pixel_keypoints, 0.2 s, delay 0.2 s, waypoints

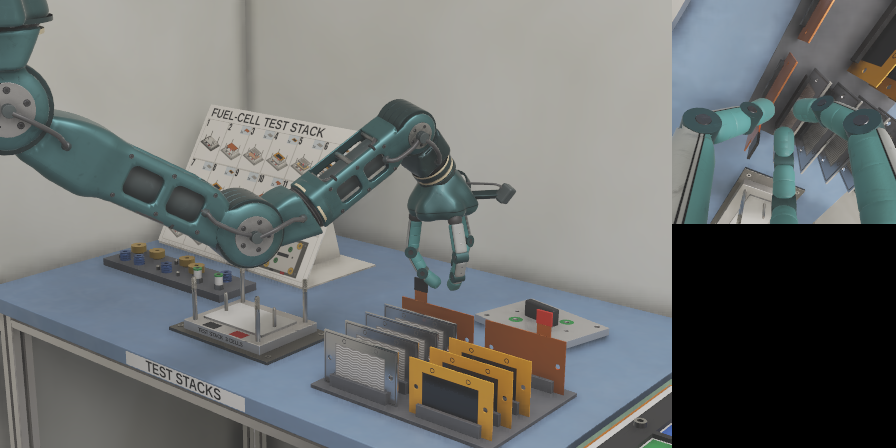R 162 77 1585, 9 97 22, -65 23 -72, 20, tips 0 -18 153, 16 9 152, -16 9 153. Base. Camera 641, 0 -96 -27

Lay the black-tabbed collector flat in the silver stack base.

R604469503618582503601594501t500500500i499499500m501499500 B500500500
